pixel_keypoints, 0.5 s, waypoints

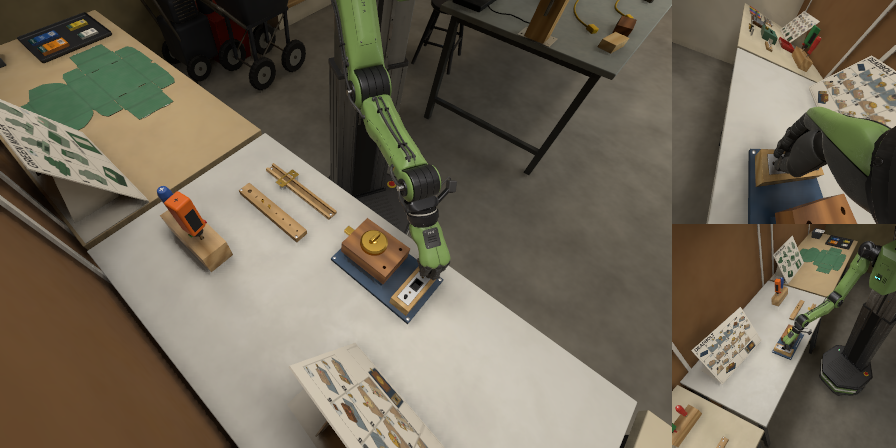R 220 102 809, 3 54 84, 28 80 -53, 0, tips 15 40 125, 24 54 126, 7 52 125, -10 41 62. Base. Camera 806, 1 -54 -84

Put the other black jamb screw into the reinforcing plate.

R603526503t500504499i499497499m500498500r500500500 B500500500
